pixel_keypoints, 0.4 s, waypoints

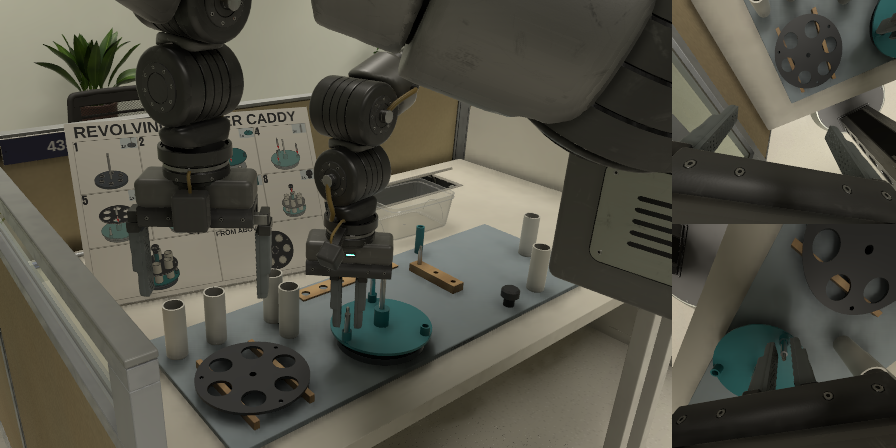R 16 127 843, -2 92 39, -100 -5 6, 18. L -137 62 643, -2 92 39, 100 2 1, 110. Base. Camera 1268, 3 -92 -39

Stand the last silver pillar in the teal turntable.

R516458481526584481499582481 L362423500 B500500499
